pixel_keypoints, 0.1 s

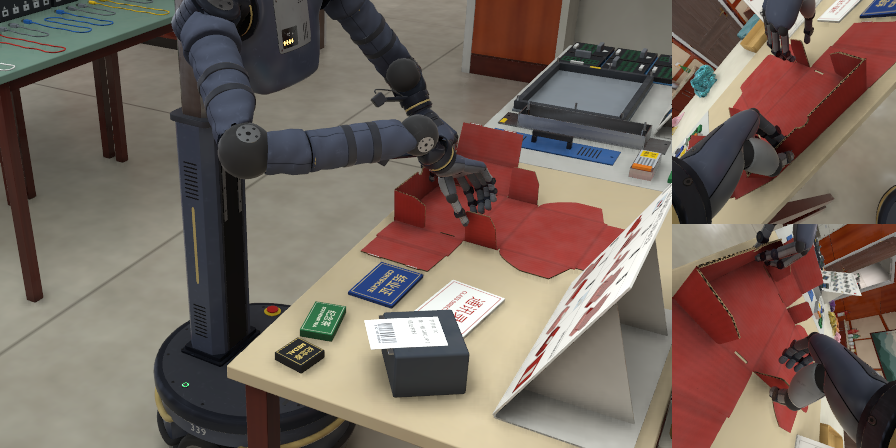R 258 -21 1698, 36 90 23, 52 -40 76, 39, tips 15 20 125, 21 74 126, 4 73 125, -12 73 121, -27 76 109. L 208 -108 1910, -1 89 45, -72 -32 62, 0, tips 15 -39 124, 21 -51 126, 5 -49 123, -13 -46 122, -28 -49 110. Base. Camera 1624, 1 -89 -46

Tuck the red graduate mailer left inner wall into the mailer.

R623399491630495497643476499t500499500i500500500m500501500r500501500l500501500 L597351502590425503599430501t500471486i498527485m499505498r501501499l500500500 B500500500
